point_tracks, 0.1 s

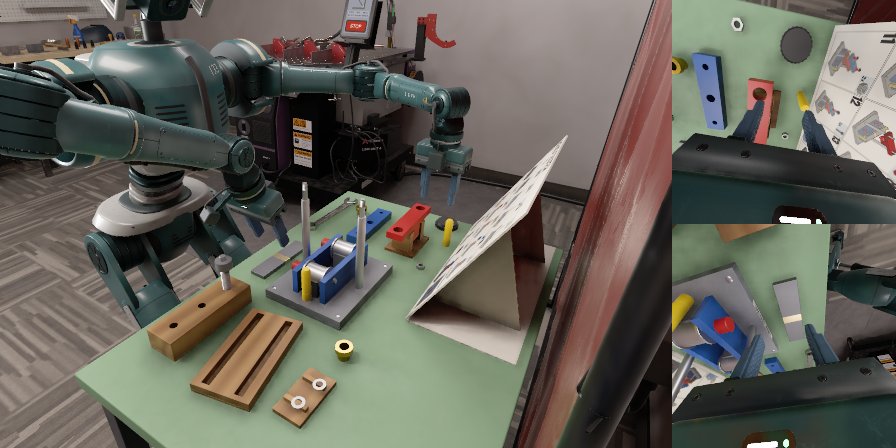R -132 22 844, 20 66 72, -83 -28 49, 57. L 232 -64 955, -1 87 49, 81 29 -51, 54. Base. Camera 522, 1 -87 -49
0: (249.0, 191.3, 0.757)
1: (284.5, 239.8, 0.825)
2: (255.7, 228.6, 0.863)
10: (444.0, 144.0, 0.897)
11: (452.2, 199.1, 0.936)
12: (422.0, 190.7, 0.974)
base: (0.000, 0.000, 0.000)

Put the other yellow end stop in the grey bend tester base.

0: (247.1, 193.7, 0.769)
1: (283.9, 240.2, 0.837)
2: (254.6, 228.8, 0.876)
10: (453.4, 150.9, 0.886)
11: (460.8, 205.9, 0.927)
12: (430.9, 197.9, 0.961)
